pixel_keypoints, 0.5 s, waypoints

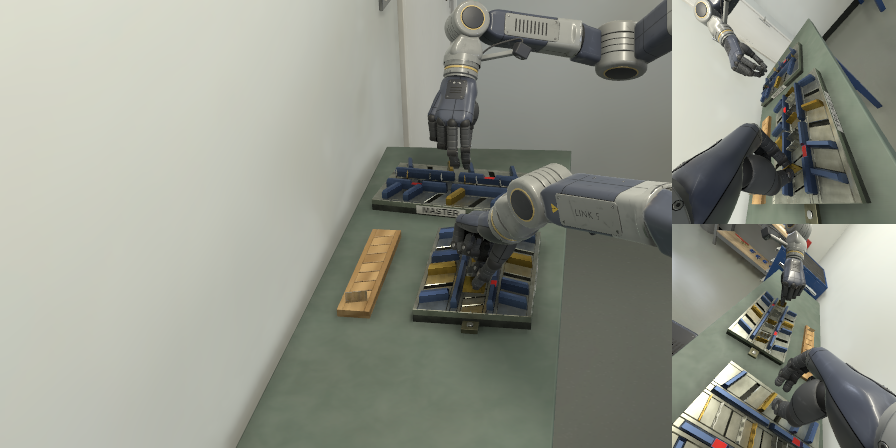R 223 -116 1643, 8 89 45, -33 45 -83, 16, tips 15 31 125, 24 62 125, 6 62 125, -10 40 66, -22 39 60. L 206 78 1368, -26 83 49, 11 53 -84, 0, tips 15 -41 124, 16 -52 126, 7 -45 63, -10 -43 56, -22 -42 51. Base. Camera 759, -8 -89 -45

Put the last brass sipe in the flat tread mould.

R624303500627393501623407499t500500500i500500500m500500500l500500500 L667485503642592504638580504t501487496i502512496m500500500r500500500l500500500 B500500500
